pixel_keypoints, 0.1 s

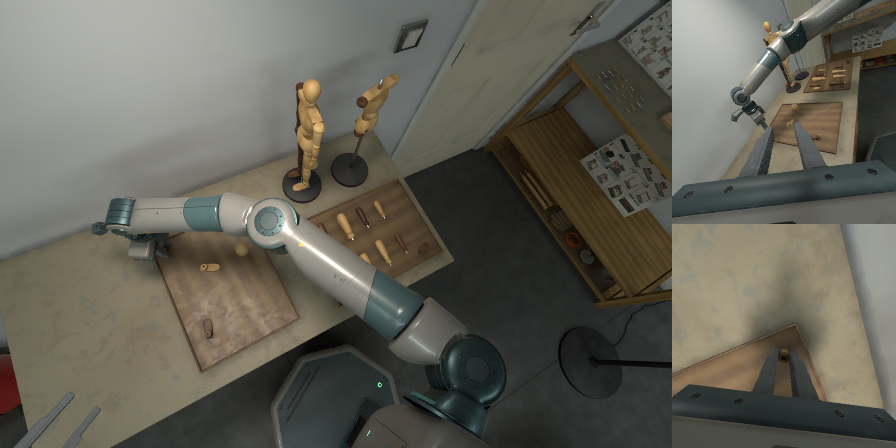R -491 73 965, -14 34 93, 4 -94 35, 20. L -440 316 574, 28 -60 75, 77 60 19, 38. Base. Camera 1028, 14 -35 -93

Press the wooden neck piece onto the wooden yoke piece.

R312506446327532456329522449 L174880499260785500229760500 B500500500
